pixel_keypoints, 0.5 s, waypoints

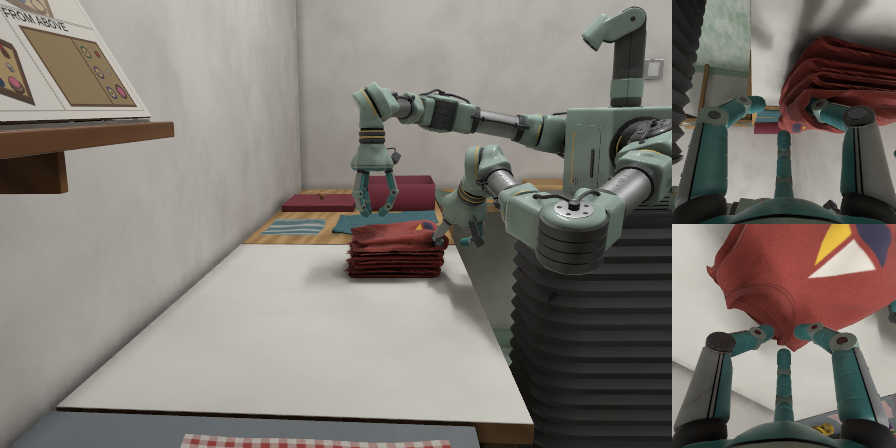R 81 -32 1304, 1 99 14, 31 13 -94, 28, tips 0 -22 146, 19 11 147, -19 11 147. L 255 25 1273, -11 56 82, -79 45 -41, 49, tips 0 33 147, 28 -16 147, -28 -16 147. Base. Camera 368, -2 -98 -20

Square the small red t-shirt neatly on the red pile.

R531423470529500477531506470t500500500i500500500m500500500 L629469500601528499625505501t500503500i500500500m500500500 B500500500
